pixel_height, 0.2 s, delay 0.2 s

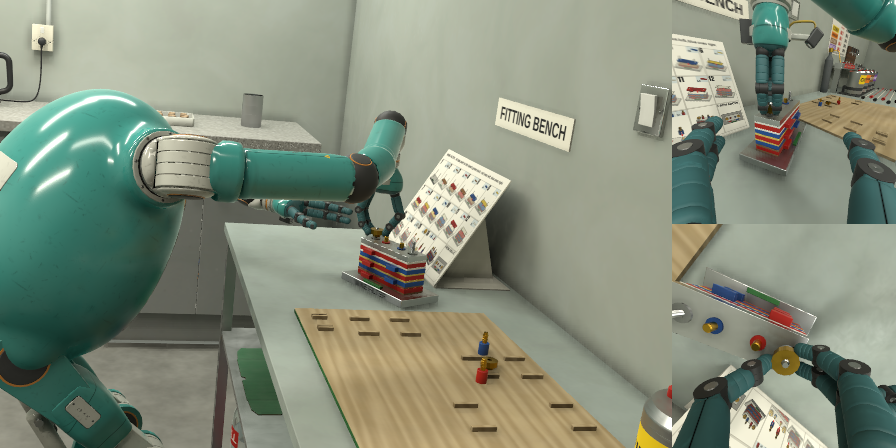R 145 454 1838, 0 100 0, -89 0 45, 21, tips 0 -20 145, 12 19 147, -12 19 146. L 32 454 1877, 84 9 -53, -54 0 -84, 126, tips 0 75 145, 12 -74 147, -12 -74 147. Base. Camera 583, 3 24 97, 99 -11 0

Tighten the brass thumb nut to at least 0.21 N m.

R377228129500501500509t500495501i500505500m500505501 L328219129 B500500500
